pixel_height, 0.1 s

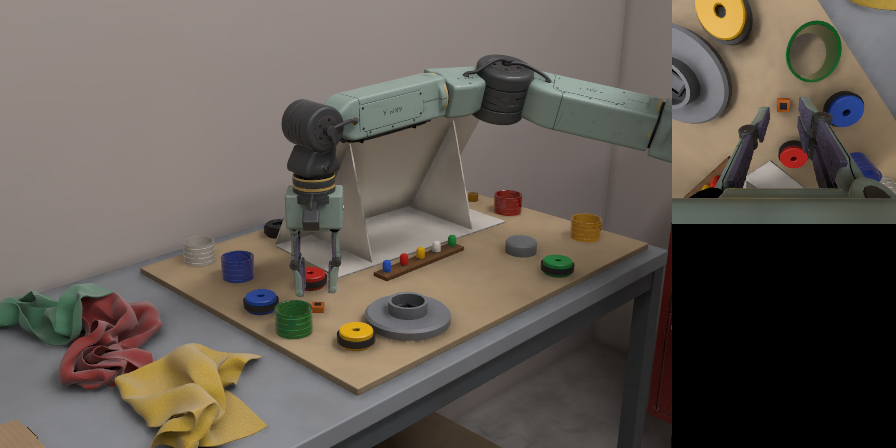R -39 550 1224, 0 100 0, -100 0 5, 36. Base. Camera 613, -1 35 94, 100 2 0

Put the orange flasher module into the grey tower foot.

R316284055500501500500 B500500500
